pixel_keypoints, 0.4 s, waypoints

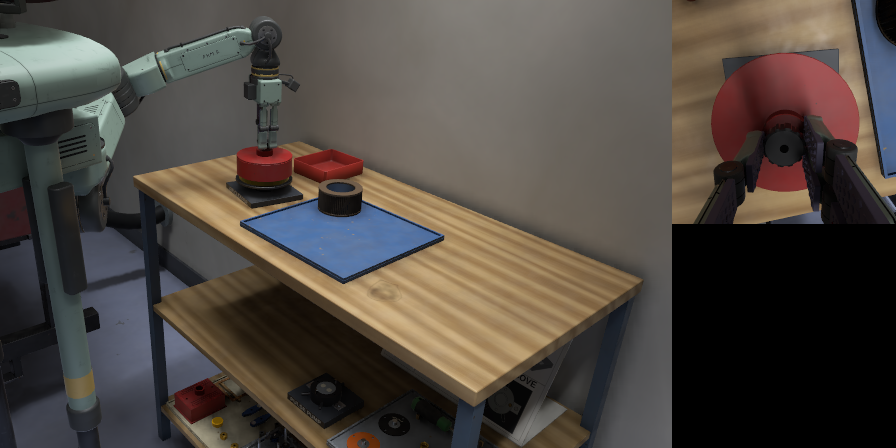R -172 -205 1549, -5 91 42, 45 39 -80, 30. Base. Camera 607, 5 -91 -41

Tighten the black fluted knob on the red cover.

R428297500418367498439376502 B500500500
